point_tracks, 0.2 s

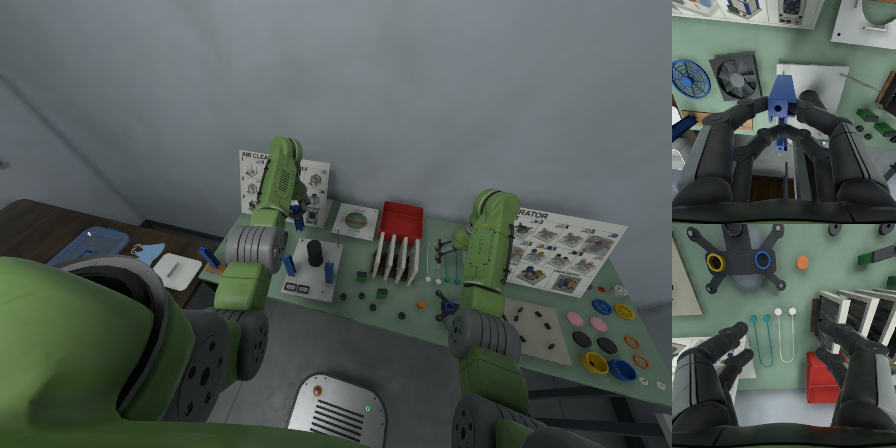R 386 115 760, 0 62 79, -96 -21 17, 78, tips 18 -47 146, 18 47 147, -18 47 147, -18 -47 147. L -146 -43 846, -2 63 78, 98 15 -10, 14, tips 18 9 146, 18 -21 146, -18 -5 145, -18 5 145. Base. Head 16 52. Camera 878, 0 -62 -79
0: (470.1, 237.1, 0.666)
1: (469.2, 261.8, 0.752)
2: (437.8, 254.6, 0.768)
3: (0.018, -0.047, 0.146)
4: (0.018, 0.047, 0.147)
5: (-0.018, 0.047, 0.147)
6: (-0.018, -0.047, 0.147)
10: (290.8, 186.5, 0.753)
11: (299.5, 211.9, 0.845)
12: (290.5, 210.5, 0.848)
13: (0.018, 0.009, 0.146)
14: (0.018, -0.021, 0.146)
15: (-0.018, -0.005, 0.145)
16: (-0.018, 0.005, 0.145)
base: (0.000, 0.000, 0.000)
head: (0.277, 0.901)

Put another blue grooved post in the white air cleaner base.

0: (470.0, 237.0, 0.666)
1: (469.2, 261.7, 0.752)
2: (437.7, 254.5, 0.769)
4: (0.018, 0.047, 0.146)
5: (-0.018, 0.047, 0.146)
6: (-0.018, -0.047, 0.146)
10: (292.2, 195.0, 0.784)
11: (298.8, 218.3, 0.877)
12: (293.6, 217.5, 0.878)
13: (0.018, -0.012, 0.134)
14: (0.018, 0.011, 0.132)
15: (-0.018, 0.023, 0.128)
16: (-0.018, -0.023, 0.127)
head: (0.275, 0.901)
